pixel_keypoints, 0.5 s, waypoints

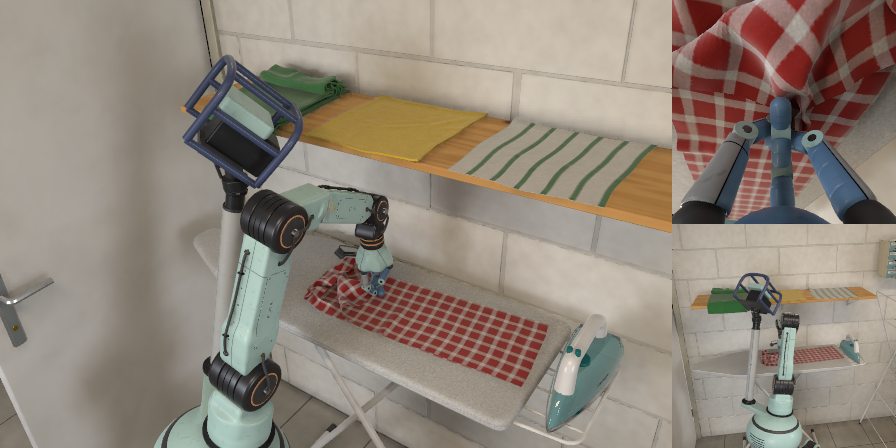R 107 178 1609, 11 86 49, 73 -41 54, 24, tips 0 5 137, -20 -4 129, 28 -19 120. Camera 1866, -7 -86 -50

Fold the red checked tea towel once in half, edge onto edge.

R536543500532609497548593502t500513491i493488490m499504503
